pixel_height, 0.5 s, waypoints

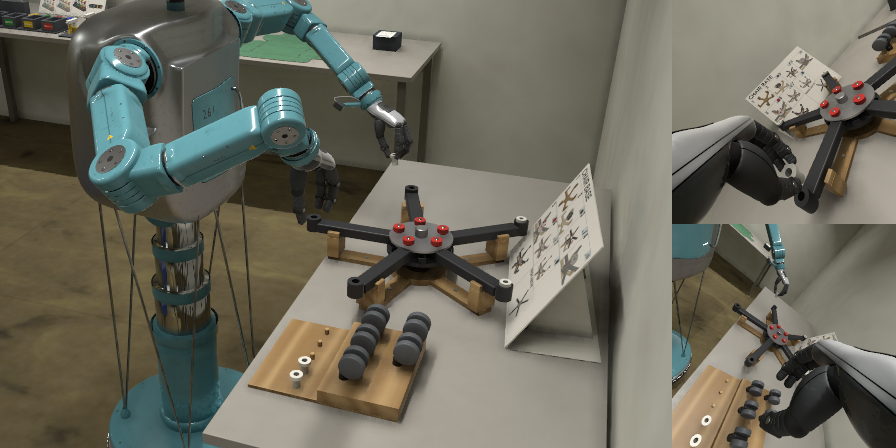R -28 572 1168, 0 100 0, 55 0 84, 46, tips 15 16 125, 23 77 125, 6 77 126. L 166 741 1855, 16 98 -14, -82 21 53, 16, tips 15 -30 124, 24 -60 126, 6 -63 126. Base. Camera 941, 1 46 89, 100 -2 0

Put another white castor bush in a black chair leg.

R312208370t500500500i500500500 L410172136499500501486t501490498i499505498m500504499 B500500500
